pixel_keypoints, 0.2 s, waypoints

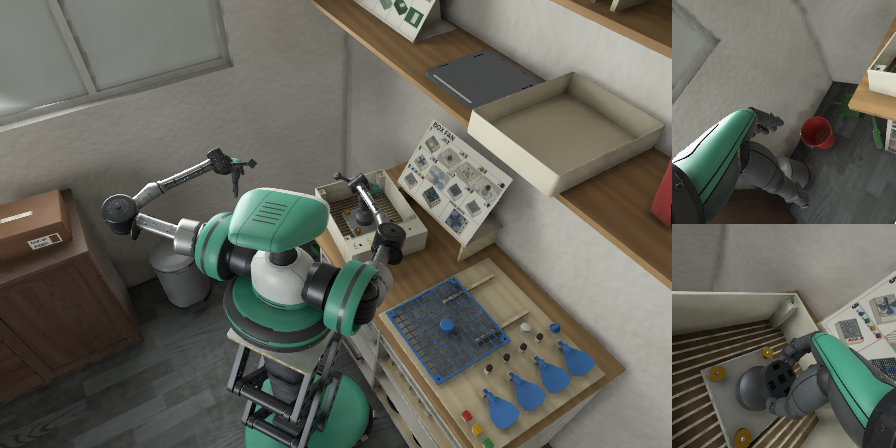R 123 -88 1933, 0 67 74, 53 -63 57, 49, tips 15 11 124, 24 75 125, 6 75 125, -10 42 56, -22 41 51. L -354 -148 1716, 0 67 75, -2 75 -67, 96, tips 15 12 123, 21 -106 124, 4 -106 125, -13 -107 122, -28 -104 102. Base. Camera 2271, -1 -67 -74

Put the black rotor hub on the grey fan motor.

R530435501526473503532461498t501518498i499489498m500491498r500499501l500500500 L397400500 B500500500
